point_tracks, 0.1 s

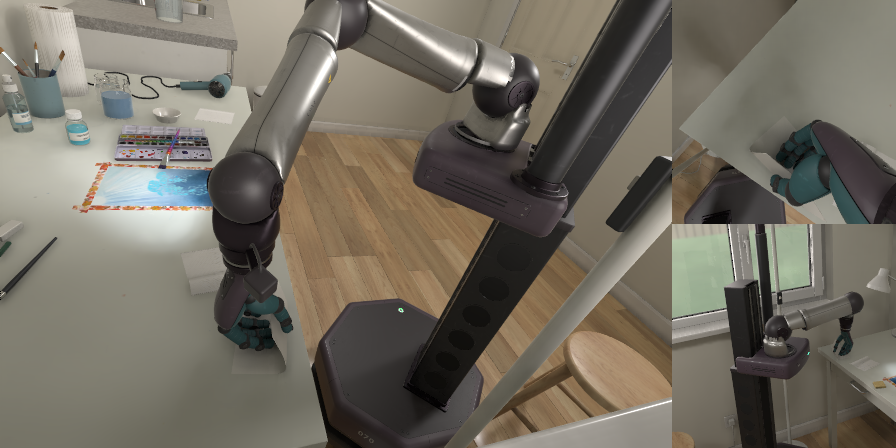R -88 158 512, 47 60 64, -82 56 8, 17, tips 15 30 124, 21 63 125, 4 60 123, -12 61 121, -28 64 109. Camera 457, 19 -80 -57
0: (217.3, 292.3, 0.434)
1: (284.5, 324.7, 0.510)
2: (263.9, 338.4, 0.513)
3: (0.015, 0.030, 0.124)
4: (0.021, 0.063, 0.125)
5: (0.004, 0.060, 0.123)
6: (-0.012, 0.061, 0.121)
7: (-0.028, 0.064, 0.109)

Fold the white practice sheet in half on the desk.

0: (222.4, 292.7, 0.437)
1: (292.8, 321.9, 0.512)
2: (263.9, 341.2, 0.516)
3: (0.015, 0.023, 0.124)
4: (0.021, 0.071, 0.125)
5: (0.004, 0.071, 0.125)
6: (-0.012, 0.071, 0.121)
7: (-0.028, 0.073, 0.109)
